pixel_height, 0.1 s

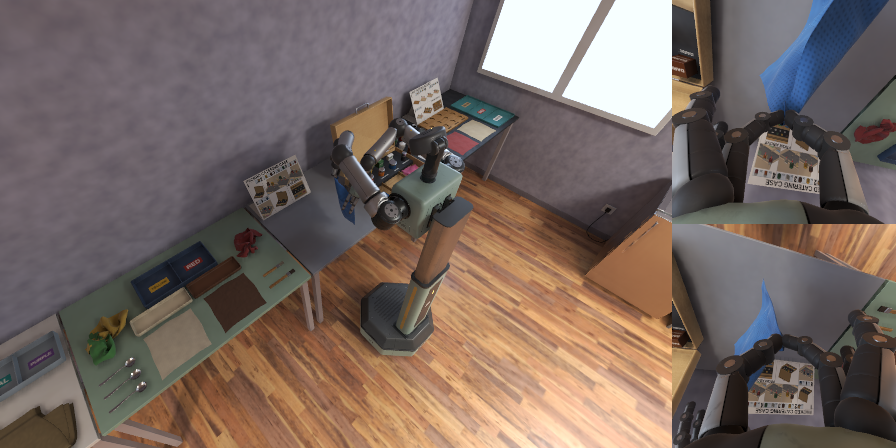R 89 1289 1273, -20 97 10, -49 -1 -87, 0, tips 0 -9 143, 23 77 145, 0 4 144, -23 78 145. L -8 1268 1480, -9 99 5, -55 0 -84, 0, tips 0 8 143, 23 -77 145, 0 -5 144, -23 -77 145. Base. Camera 1618, -1 76 65, 100 1 0

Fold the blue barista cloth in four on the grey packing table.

R355201329498512497500t500516492i500501500m500477486r500500500 L336177342500508500500t500485492i500500500m500524485r500500500
